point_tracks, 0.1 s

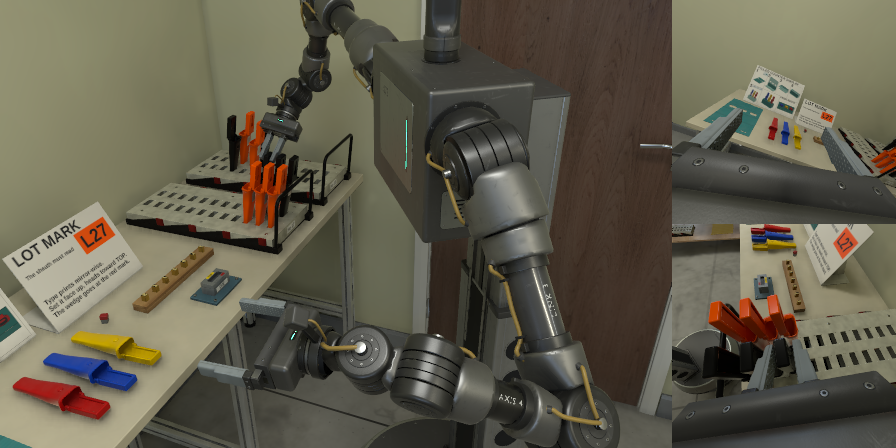R -195 -194 1701, -38 91 -19, -91 -33 27, 25. L -150 157 834, -92 -8 37, 34 -60 72, 110. Base. Camera 871, -4 -87 -49
0: (283.6, 119.1, 1.723)
1: (273.9, 157.8, 1.695)
2: (260.2, 153.2, 1.707)
10: (305.6, 348.3, 0.789)
11: (249.1, 302.2, 0.881)
12: (205.3, 370.7, 0.787)
base: (0.000, 0.000, 0.000)

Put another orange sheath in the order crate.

0: (285.3, 112.1, 1.718)
1: (275.6, 150.9, 1.690)
2: (261.9, 146.3, 1.702)
10: (305.7, 348.3, 0.789)
11: (249.2, 302.2, 0.881)
12: (205.4, 370.6, 0.787)
